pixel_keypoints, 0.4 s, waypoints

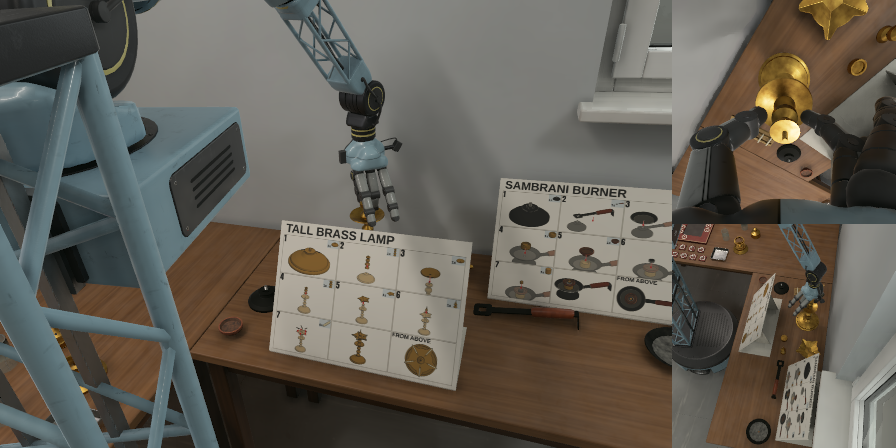R 79 -60 1278, 7 86 50, 30 46 -83, 45, tips 0 -35 176, 30 118 162, 0 33 178, -30 118 162. Camera 805, -7 -86 -50

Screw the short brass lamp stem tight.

R527401500522457500537473499t500500500i500506495m500500500r500506495
